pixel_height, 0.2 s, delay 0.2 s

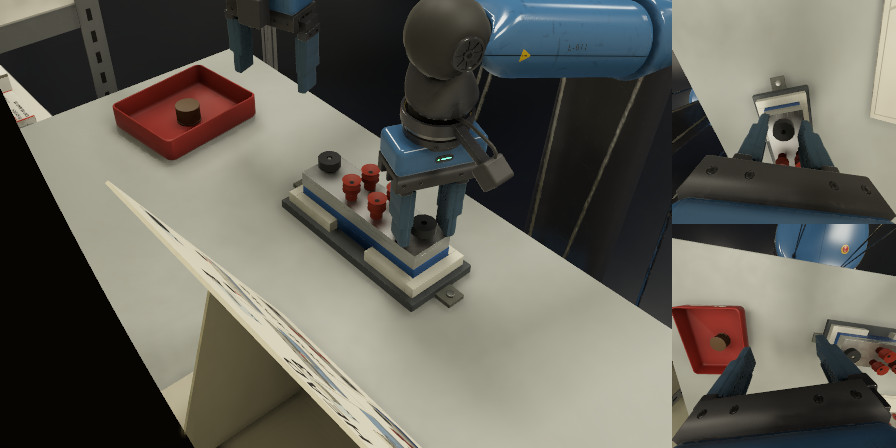R -73 482 822, 0 100 0, 86 0 -51, 85. L 99 534 590, 0 100 0, -95 0 -32, 42. Base. Camera 608, 1 67 74, 100 -1 0

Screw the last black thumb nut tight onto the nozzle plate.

L423224075500443500500 B500500500
